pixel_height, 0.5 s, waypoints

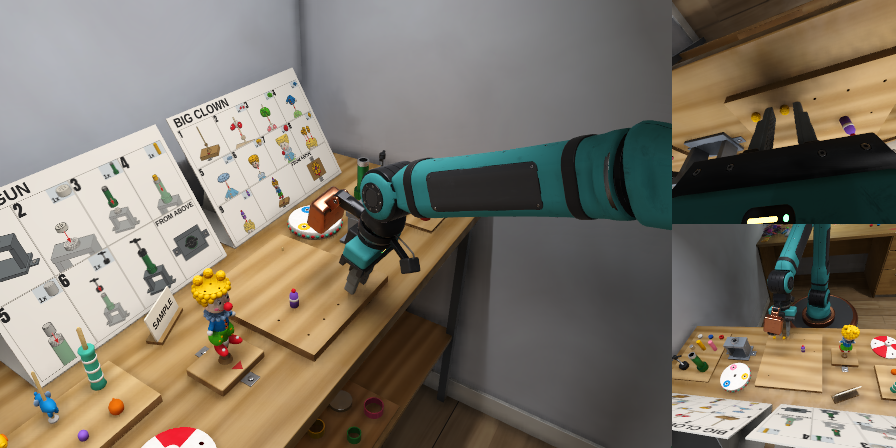R 33 618 768, -24 95 18, -61 0 -80, 26. Camera 645, 0 54 84, 100 1 0

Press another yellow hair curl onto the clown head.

R354285016
